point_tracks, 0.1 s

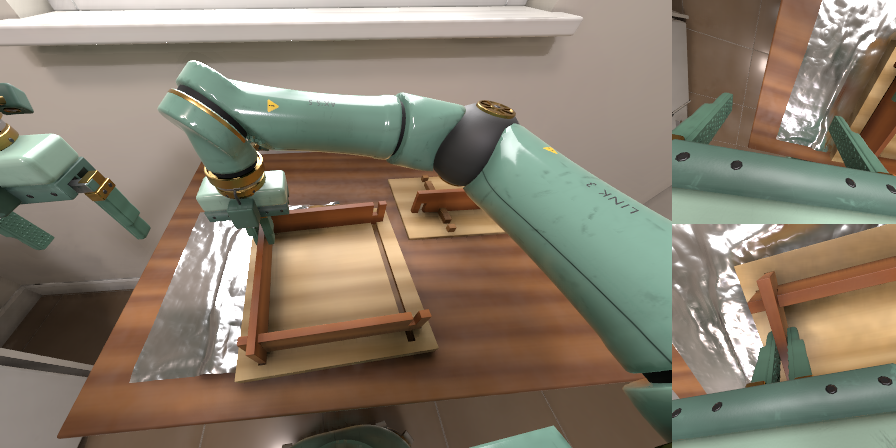R -125 22 391, 1 65 76, 99 -11 8, 10. L -318 12 288, 0 64 77, 99 -11 9, 110. Base. Head -10 50. Camera 375, 0 -64 -77
0: (240.9, 181.6, 0.299)
1: (254.7, 236.7, 0.390)
2: (272.0, 234.8, 0.392)
10: (-28.3, 148.6, 0.196)
11: (141.8, 226.7, 0.294)
12: (32.0, 237.9, 0.283)
base: (0.000, 0.000, 0.000)
head: (-0.173, 0.873)

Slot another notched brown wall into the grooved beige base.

0: (242.8, 185.8, 0.306)
1: (258.6, 238.7, 0.396)
2: (270.1, 237.4, 0.398)
10: (-28.0, 148.5, 0.196)
11: (141.9, 226.6, 0.294)
12: (32.2, 237.7, 0.283)
head: (-0.170, 0.873)
